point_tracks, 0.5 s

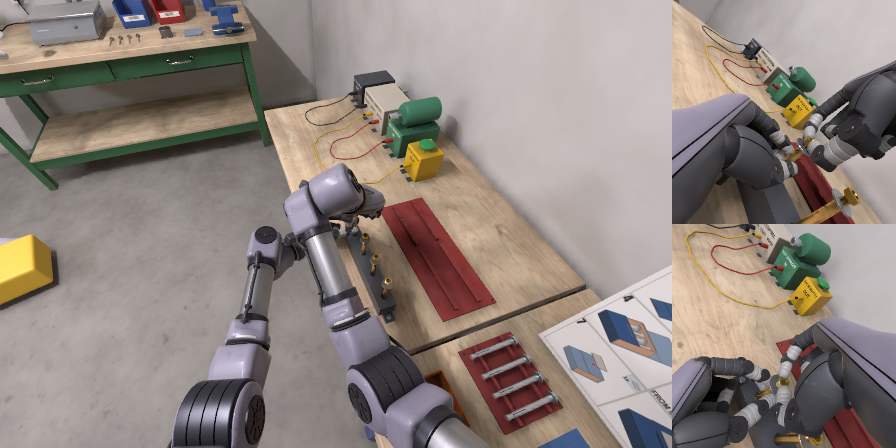R 49 -10 721, -1 62 78, 59 -63 51, 2, tips 14 33 108, 22 55 109, 5 45 62, -12 42 56, -28 40 51. L 42 7 743, 99 8 14, 2 79 -62, 3, tips 15 -38 124, 21 -56 125, 5 -56 124, -12 -43 55, -28 -40 51. Base. Head -16 52. Camera 1457, 0 -62 -78
0: (359.0, 182.5, 0.627)
1: (352.7, 221.6, 0.715)
2: (357.8, 216.0, 0.726)
3: (0.014, 0.033, 0.108)
4: (0.022, 0.055, 0.109)
5: (0.005, 0.045, 0.062)
6: (-0.012, 0.042, 0.056)
7: (-0.028, 0.040, 0.051)
10: (303.4, 222.1, 0.726)
11: (352.2, 229.7, 0.736)
12: (351.6, 222.3, 0.750)
13: (0.015, -0.038, 0.124)
14: (0.021, -0.056, 0.125)
15: (0.005, -0.056, 0.124)
16: (-0.012, -0.043, 0.055)
17: (-0.028, -0.040, 0.051)
base: (0.000, 0.000, 0.000)
head: (-0.273, 0.902)

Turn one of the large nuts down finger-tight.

0: (357.1, 184.0, 0.626)
1: (350.1, 220.6, 0.719)
2: (358.4, 219.3, 0.721)
3: (0.016, 0.040, 0.105)
4: (0.021, 0.048, 0.105)
6: (-0.011, 0.042, 0.056)
7: (-0.027, 0.040, 0.051)
10: (303.7, 222.4, 0.726)
11: (352.4, 229.5, 0.737)
12: (351.9, 223.2, 0.749)
13: (0.021, -0.071, 0.108)
14: (0.020, -0.039, 0.117)
15: (0.005, -0.037, 0.113)
16: (-0.012, -0.043, 0.056)
